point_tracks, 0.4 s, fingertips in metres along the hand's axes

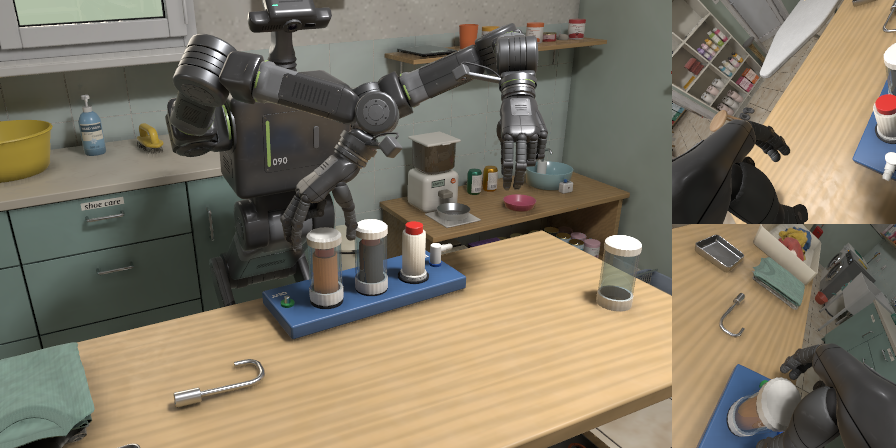R -21 22 1043, 3 92 39, -95 15 -27, 80, tips 15 -1 124, 24 94 126, 6 94 126, -10 40 66, -21 39 59. L 312 -88 1121, 3 92 39, 10 -39 92, 60, tips 15 -10 124, 23 -84 126, 6 -84 125, -10 -40 66, -21 -39 60. Camera 576, -3 -92 -39
0: (319.6, 168.0, 0.996)
1: (350.8, 231.9, 1.056)
2: (293.6, 241.0, 1.029)
3 thumb: (0.015, -0.001, 0.124)
4 index: (0.024, 0.094, 0.126)
5 middle: (0.006, 0.094, 0.126)
6 ring: (-0.010, 0.040, 0.066)
7 little: (-0.021, 0.039, 0.059)
10: (513.3, 108.3, 1.075)
11: (504.6, 167.6, 1.158)
12: (511.4, 181.6, 1.085)
13 thumb: (0.015, -0.010, 0.124)
14 index: (0.023, -0.084, 0.126)
15 middle: (0.006, -0.084, 0.125)
16 ring: (-0.010, -0.040, 0.066)
17 little: (-0.021, -0.039, 0.060)

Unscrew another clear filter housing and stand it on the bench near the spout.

0: (320.4, 171.2, 0.999)
1: (352.5, 241.0, 1.035)
2: (294.3, 237.6, 1.055)
4 index: (0.023, 0.094, 0.126)
10: (513.2, 108.1, 1.075)
11: (504.5, 167.4, 1.158)
12: (511.4, 181.4, 1.085)
13 thumb: (0.015, -0.009, 0.124)
16 ring: (-0.011, -0.040, 0.066)
